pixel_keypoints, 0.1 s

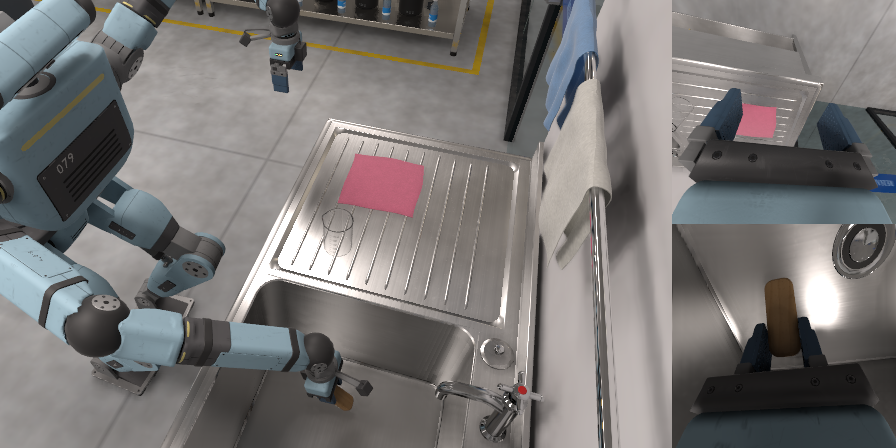R -13 374 1108, 16 67 72, -29 73 -62, 35. L -122 -380 1254, 0 65 76, 29 -73 62, 94. Camera 1831, 0 -65 -76

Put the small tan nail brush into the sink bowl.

R484717525496740520490766526 L448212500
